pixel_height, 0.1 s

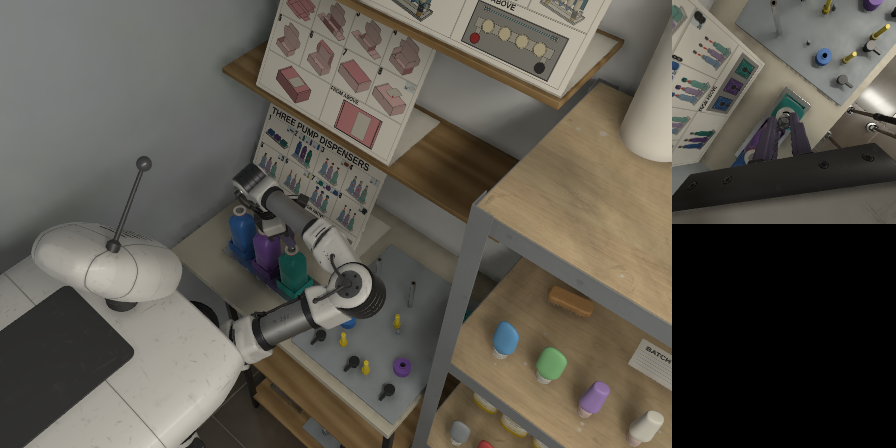R -120 1200 932, 31 95 5, 14 0 -99, 17. Base. Camera 1423, 0 78 63, 100 1 0

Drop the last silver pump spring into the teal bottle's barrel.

R289237222500500500483
